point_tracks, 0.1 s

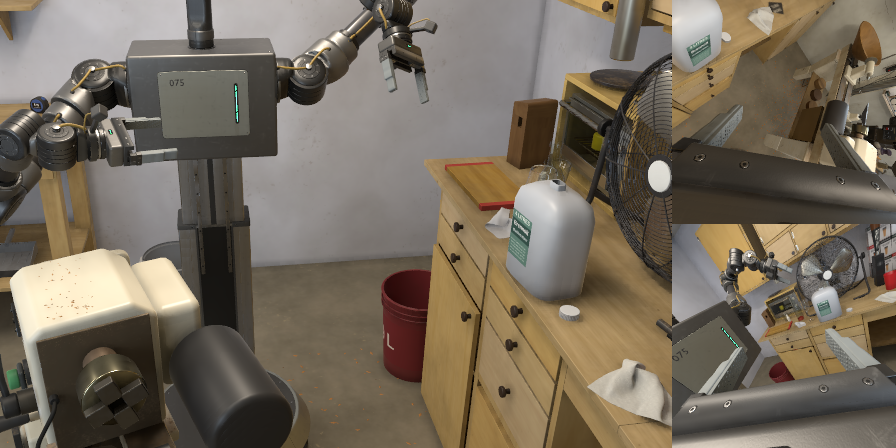R -359 -178 1508, 88 -14 46, 44 61 -66, 110. L 166 -302 1666, 15 95 -26, -67 -9 -73, 110. Camera 946, 2 -89 -45
0: (102.5, 141.9, 1.453)
1: (153.3, 120.7, 1.551)
2: (171.0, 154.2, 1.465)
10: (398.3, 44.4, 1.697)
11: (389.9, 84.5, 1.618)
12: (424.1, 97.2, 1.714)

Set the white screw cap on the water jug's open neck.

10: (398.3, 44.4, 1.697)
11: (395.4, 86.5, 1.633)
12: (419.1, 95.3, 1.699)
